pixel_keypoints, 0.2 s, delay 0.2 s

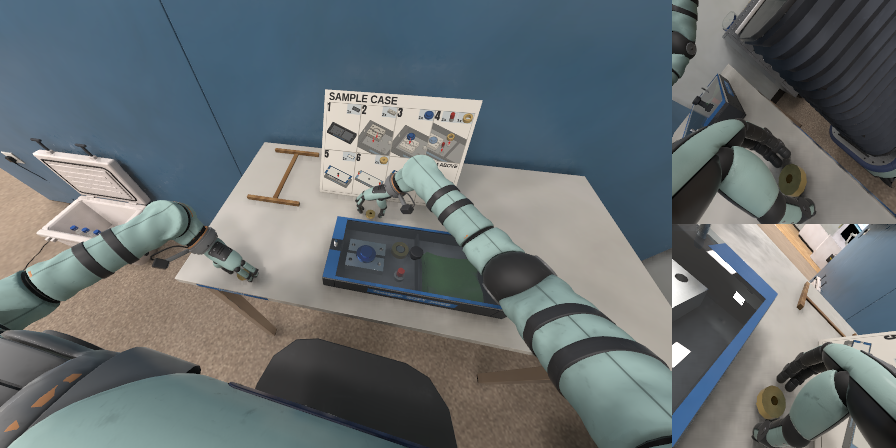R 106 -36 687, 2 59 80, -92 -30 24, 45, tips 12 10 105, 18 68 105, 3 68 105. L -244 129 572, 2 59 81, -95 -23 19, 46, tips 13 -10 104, 18 -69 105, 3 -68 105. Base. Head 14 49. Camera 1400, -2 -59 -80

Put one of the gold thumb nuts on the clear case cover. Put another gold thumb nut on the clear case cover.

R538440500543487502525478498t500503500i500499500m500498500 L386538500396568499415578501t500498500i500502500m500501500 B500500500
